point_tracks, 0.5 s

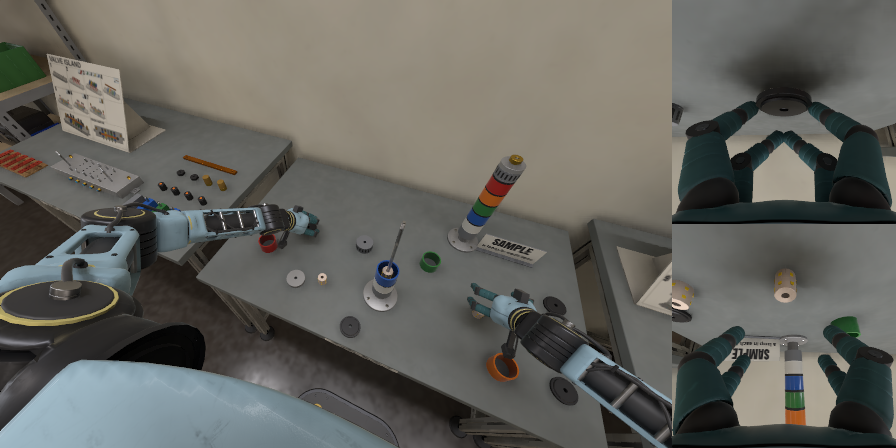R 398 187 639, 17 -5 98, -97 -19 16, 81, tips 18 -48 131, 19 49 131, -19 48 131, -19 -48 131. L -87 -7 861, 39 1 92, -82 -44 36, 51, tips 19 33 131, 19 -34 131, -19 -7 131, -19 6 130. Base. Camera 708, 0 -63 -78
0: (518.4, 316.8, 0.521)
1: (514.0, 301.9, 0.631)
2: (471.5, 292.3, 0.647)
3: (0.018, -0.048, 0.131)
4: (0.019, 0.049, 0.131)
5: (-0.019, 0.048, 0.131)
6: (-0.019, -0.048, 0.131)
10: (289.8, 220.0, 0.751)
11: (301.3, 216.4, 0.874)
12: (317.6, 225.5, 0.849)
13: (0.019, 0.033, 0.131)
14: (0.019, -0.034, 0.131)
15: (-0.019, -0.007, 0.131)
16: (-0.019, 0.006, 0.130)
base: (0.000, 0.000, 0.000)

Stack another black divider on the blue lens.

0: (518.4, 316.8, 0.521)
1: (514.0, 301.8, 0.631)
2: (471.6, 292.3, 0.647)
3: (0.019, -0.048, 0.131)
10: (304.8, 221.9, 0.733)
11: (317.8, 219.2, 0.852)
12: (330.7, 227.2, 0.830)
13: (0.019, 0.030, 0.131)
14: (0.019, -0.029, 0.131)
15: (-0.019, -0.003, 0.129)
16: (-0.019, 0.003, 0.129)
